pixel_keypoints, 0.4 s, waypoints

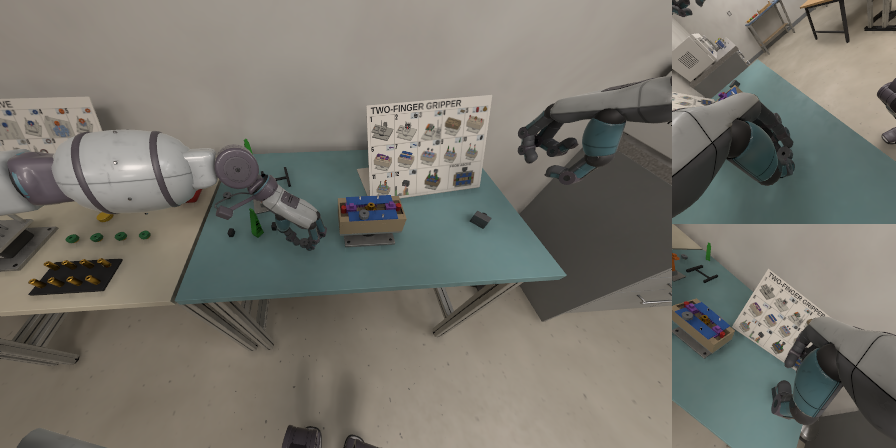R 382 -104 421, 0 63 78, -26 -75 61, 13, tips 24 34 133, 26 82 135, 9 54 93. L -89 46 612, 2 64 77, -99 -8 9, 17, tips 21 -39 153, 34 -76 154, 9 -77 154. Base. Head 11 51. Camera 560, 0 -63 -77

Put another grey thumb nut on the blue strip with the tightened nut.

R758316501709425496693408505t500500500i499501500m500500500 L467450416468503426477502433t501488497i499506498m500506498 B500500500
